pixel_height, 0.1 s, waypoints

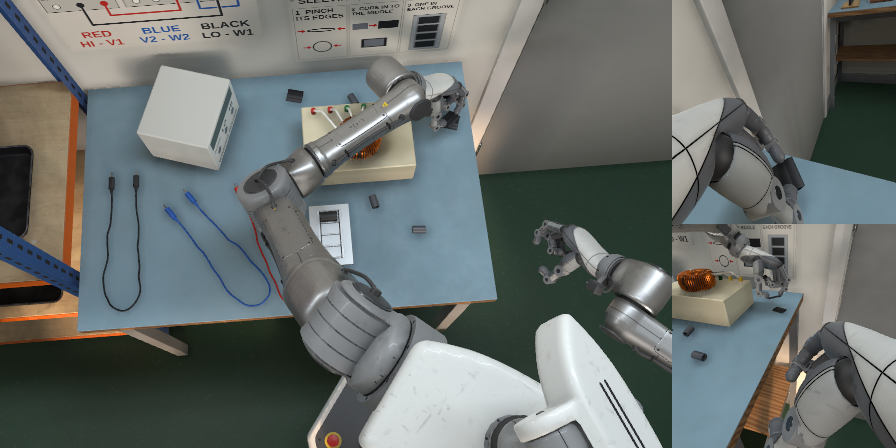R 384 1290 334, -58 82 -4, -7 0 100, 27, tips 15 21 122, 17 81 123, 7 47 80, -11 43 71. L 229 1326 662, 28 92 -29, -73 1 -69, 14, tips 16 -29 122, 18 -73 123, 7 -47 79, -11 -44 70. Base. Camera 1382, -2 95 30, 100 2 0

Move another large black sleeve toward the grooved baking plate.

R537255092500500500499t500501500i500499500m500500500r500500499 L452128046499530499498t500499500i500501500m500500500r500500500 B500500500
